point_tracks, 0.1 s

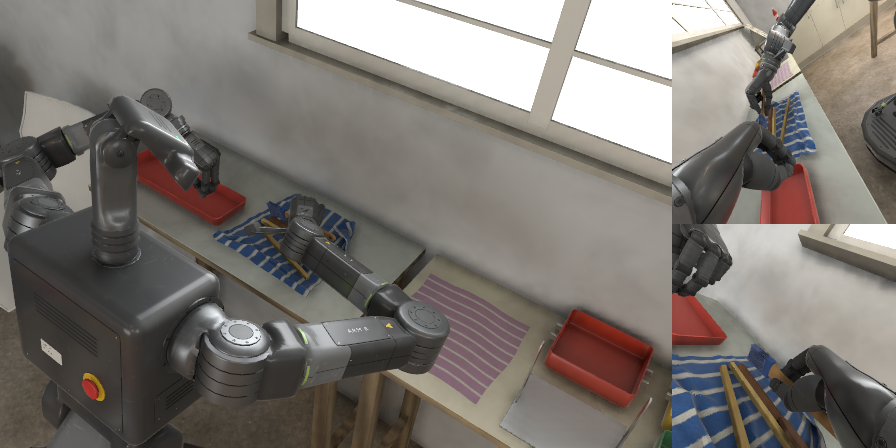R -90 1 1407, -10 34 93, 12 -93 35, 0, tips 30 50 120, 24 59 127, 7 44 122, -10 43 56, -22 42 51. L -312 -78 1428, 2 81 59, -90 -24 36, 0, tips 16 -44 123, 24 -50 125, 7 -49 125, -10 -43 56, -22 -42 51. Base. Camera 1757, 7 -77 -64
0: (298.6, 204.1, 1.295)
1: (295.8, 227.3, 1.403)
2: (297.0, 219.3, 1.410)
3: (0.030, 0.050, 0.120)
4: (0.024, 0.059, 0.127)
5: (0.007, 0.044, 0.122)
6: (-0.010, 0.043, 0.056)
7: (-0.022, 0.042, 0.051)
10: (194.7, 145.0, 1.357)
11: (199.1, 189.1, 1.431)
12: (206.1, 191.0, 1.424)
13: (0.016, -0.044, 0.123)
14: (0.024, -0.050, 0.125)
15: (0.007, -0.049, 0.125)
16: (-0.010, -0.043, 0.056)
17: (-0.022, -0.042, 0.051)
base: (0.000, 0.000, 0.000)

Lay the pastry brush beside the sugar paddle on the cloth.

0: (298.2, 202.0, 1.312)
1: (295.1, 223.4, 1.423)
2: (296.1, 215.4, 1.429)
3: (0.018, 0.080, 0.100)
4: (0.019, 0.033, 0.115)
5: (0.005, 0.039, 0.118)
6: (-0.010, 0.043, 0.057)
7: (-0.021, 0.041, 0.051)
10: (194.7, 145.0, 1.357)
11: (199.2, 189.1, 1.431)
12: (206.1, 190.9, 1.424)
13: (0.017, -0.055, 0.119)
14: (0.022, -0.043, 0.123)
15: (0.006, -0.043, 0.122)
16: (-0.011, -0.043, 0.056)
17: (-0.021, -0.042, 0.050)
